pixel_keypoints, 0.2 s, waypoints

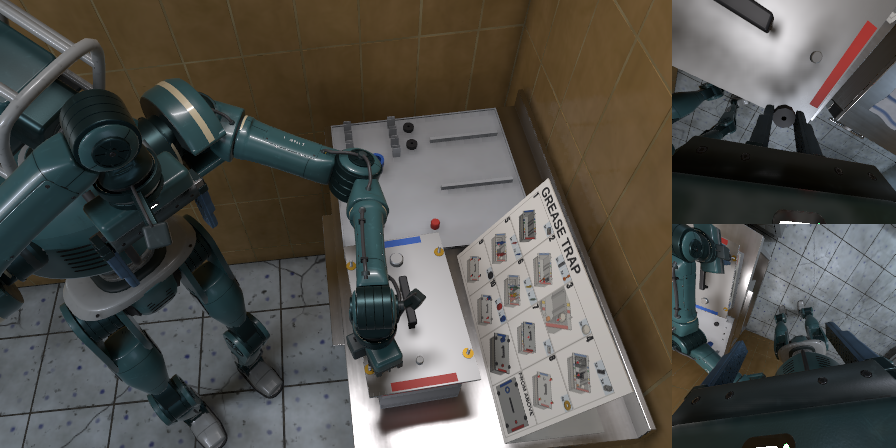R -208 28 704, 7 56 83, -72 60 -34, 110. L 71 238 992, 7 55 83, 39 75 -53, 29. Base. Camera 1144, -7 -56 -83

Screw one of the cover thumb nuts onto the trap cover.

R300444500 L535660500539707508534693492 B500500500
